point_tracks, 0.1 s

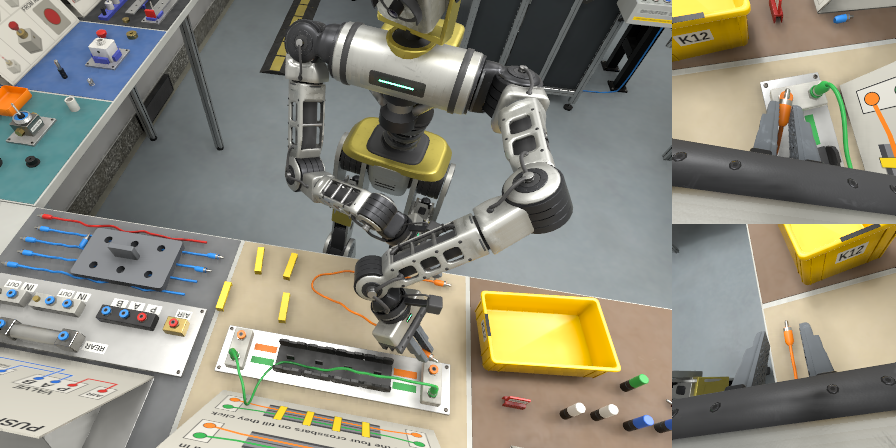R 222 90 914, 67 55 50, -22 79 -57, 34. L 170 247 802, 52 74 43, -55 67 -49, 12. Base. Camera 877, 2 -58 -81
0: (403.1, 234.9, 0.855)
1: (436.2, 253.5, 0.930)
2: (434.3, 274.3, 0.899)
10: (394.5, 310.0, 0.751)
11: (418.9, 357.2, 0.794)
12: (426.5, 343.5, 0.810)
base: (0.000, 0.000, 0.000)

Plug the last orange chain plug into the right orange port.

0: (403.7, 243.1, 0.882)
1: (435.9, 260.9, 0.957)
2: (433.7, 281.3, 0.926)
10: (394.6, 310.0, 0.751)
11: (420.5, 354.6, 0.797)
12: (425.1, 346.1, 0.807)
